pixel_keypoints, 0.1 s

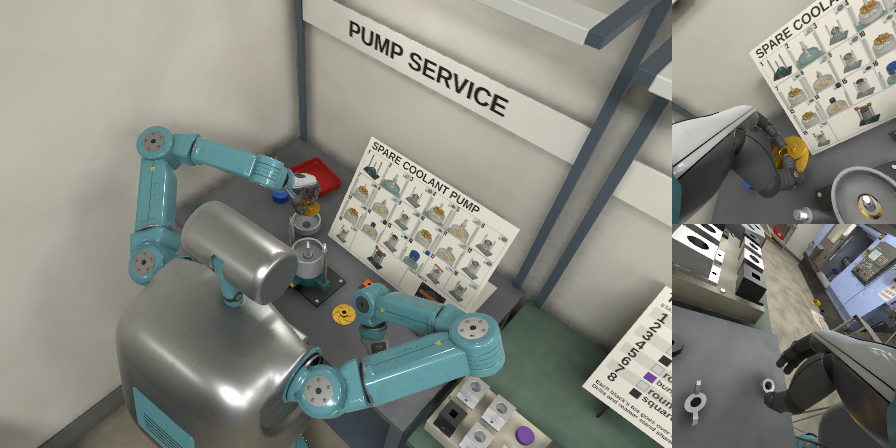R 106 378 1261, -3 65 76, 14 76 -64, 40, tips 15 19 124, 24 74 125, 6 74 125. L -75 -47 1413, 10 70 70, -56 63 -54, 8, tips 18 -31 107, 18 -62 109, 6 -45 63. Base. Camera 1240, 3 -65 -76

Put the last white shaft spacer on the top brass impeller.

R547695500540714498544744502t500500500i500500500m500500500 L465430463469485466473479464t499493496i501510495m500500500 B500500500
